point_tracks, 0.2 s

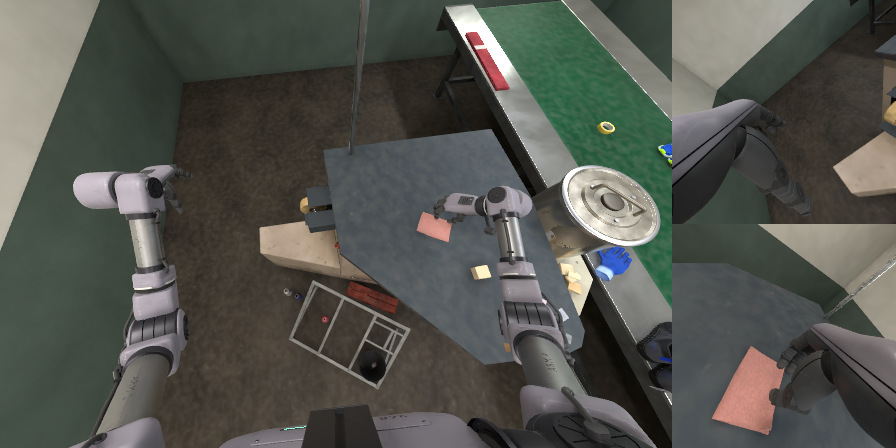R 399 -22 827, 0 36 93, -87 -45 18, 30, tips 15 24 124, 22 69 125, 5 69 125, -13 70 122, -33 70 109. L -463 -96 678, 0 36 93, 9 93 -36, 96, tips 15 12 123, 26 -105 124, 5 -106 125, -16 -106 122, -40 -102 103. Base. Camera 1834, 0 -36 -93
0: (459.9, 202.7, 0.714)
1: (449.6, 220.1, 0.822)
2: (436.6, 214.1, 0.831)
3: (0.015, 0.024, 0.124)
4: (0.022, 0.069, 0.125)
5: (0.005, 0.069, 0.125)
6: (-0.013, 0.070, 0.122)
7: (-0.033, 0.070, 0.109)
10: (152.0, 167.7, 0.567)
11: (179.1, 208.5, 0.658)
12: (185.0, 174.9, 0.699)
13: (0.015, 0.012, 0.123)
14: (0.026, -0.105, 0.124)
15: (0.005, -0.106, 0.125)
16: (-0.016, -0.106, 0.122)
17: (-0.040, -0.102, 0.103)
base: (0.000, 0.000, 0.000)

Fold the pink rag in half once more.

0: (459.1, 202.6, 0.713)
1: (449.2, 219.6, 0.822)
2: (435.6, 215.1, 0.829)
4: (0.023, 0.068, 0.125)
6: (-0.013, 0.069, 0.122)
7: (-0.033, 0.071, 0.109)
10: (151.9, 167.7, 0.567)
11: (179.1, 208.5, 0.657)
12: (185.0, 174.9, 0.699)
